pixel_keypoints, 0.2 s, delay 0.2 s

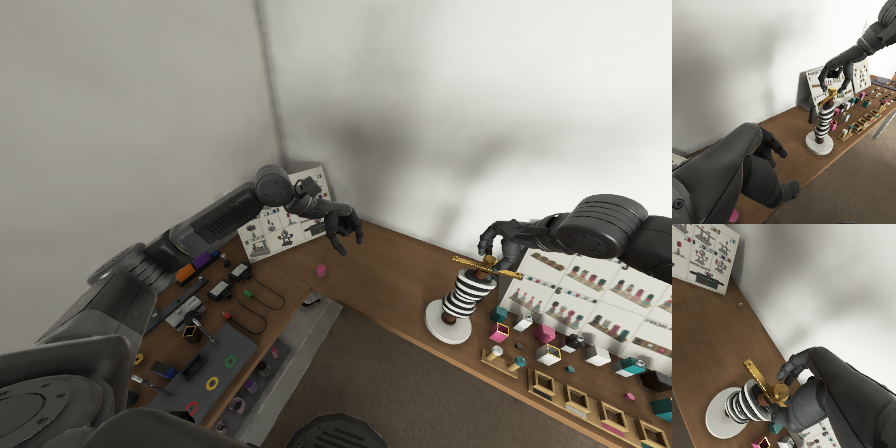R 364 81 526, 1 75 66, 4 -66 75, 34, tips 15 22 124, 24 71 125, 6 71 125, -9 40 64, -21 39 58. L 35 49 531, 38 89 26, -72 46 -52, 23, tips 15 -21 125, 15 -73 126, 6 -43 74, -10 -40 66, -21 -39 60. Base. Head 15 42. Camera 1496, 0 -75 -66

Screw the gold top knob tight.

R681492499667562505641537498t500500500i500500500m500500500r500500501l500500500 L494460500506537497521522504t500500500i500501500m500500500r500500500l500500500 B500500500 E501500
